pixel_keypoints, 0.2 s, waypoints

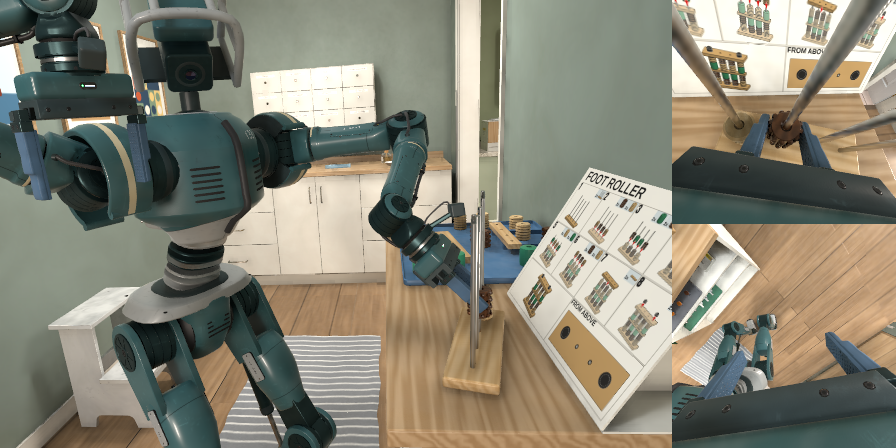R -287 -53 539, 7 97 25, -58 24 -78, 110. L 246 126 767, 73 68 -10, -37 26 -89, 40. Base. Camera 408, -7 -97 -25

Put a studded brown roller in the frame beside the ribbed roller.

R240277500 L590552506641634512643614500 B500500500
